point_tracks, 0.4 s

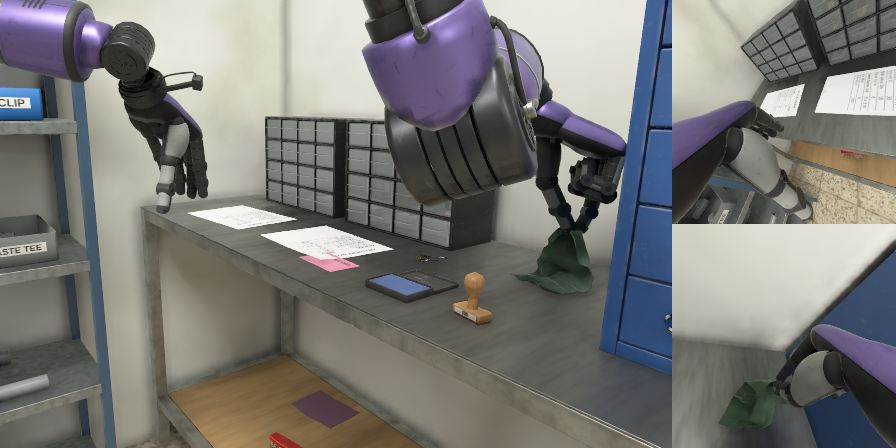R 452 -4 969, 10 97 23, 99 -11 1, 0, tips 27 70 216, 29 95 218, 12 79 110, -18 75 98, -39 74 89. L -351 -65 1175, -1 98 22, -11 21 -97, 168, tips 26 19 216, 37 -182 218, 7 -183 219, -22 -184 213, -49 -181 180. Camera 1207, 1 -98 -22
0: (574.9, 157.2, 0.942)
1: (569.3, 221.2, 0.969)
2: (579.8, 220.1, 0.969)
3: (0.027, 0.070, 0.216)
4: (0.029, 0.095, 0.218)
5: (0.012, 0.079, 0.110)
6: (-0.018, 0.075, 0.098)
7: (-0.039, 0.074, 0.089)
10: (178.8, 141.7, 1.149)
11: (163.6, 201.9, 1.084)
12: (197.0, 188.6, 1.266)
13: (0.026, 0.019, 0.216)
14: (0.037, -0.182, 0.218)
15: (0.007, -0.183, 0.219)
16: (-0.022, -0.184, 0.213)
17: (-0.049, -0.181, 0.180)

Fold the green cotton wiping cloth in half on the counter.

0: (575.4, 140.8, 0.936)
1: (571.2, 205.7, 0.963)
2: (581.7, 204.4, 0.963)
3: (0.029, 0.086, 0.211)
4: (0.032, 0.078, 0.212)
7: (-0.038, 0.074, 0.089)
10: (178.7, 141.7, 1.149)
11: (163.5, 201.9, 1.083)
12: (196.9, 188.6, 1.266)
